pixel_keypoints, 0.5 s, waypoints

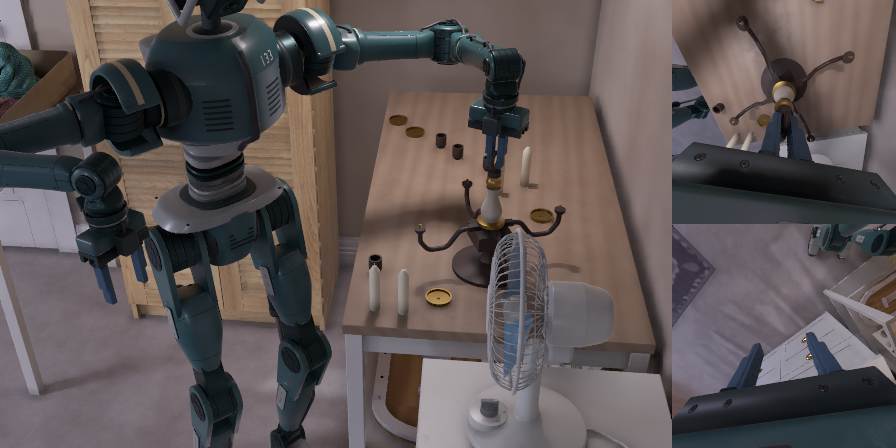R -355 104 1442, 10 86 49, 58 -45 68, 60. L 327 -129 1748, 3 84 54, 85 26 -46, 10. Base. Camera 1940, -3 -84 -54

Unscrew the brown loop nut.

L661325500663406501651403499 B500500500
